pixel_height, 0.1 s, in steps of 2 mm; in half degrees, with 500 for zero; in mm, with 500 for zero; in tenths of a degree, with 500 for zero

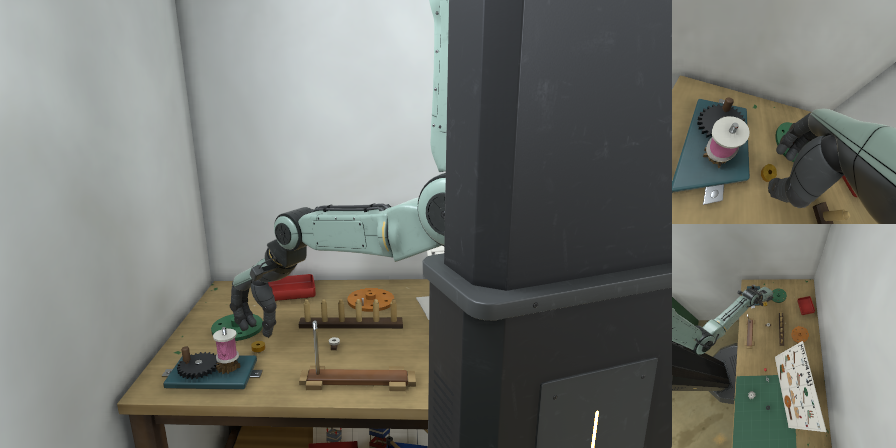R -189 498 931, 0 100 0, -76 0 65, 41, tips 19 27 149, 31 86 150, 8 87 150, -13 50 72. Base. Camera 1321, -1 29 96, 100 5 0

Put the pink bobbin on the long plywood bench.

R251303438499498500512t500493500i500506500m500505500r500499506 B500500500
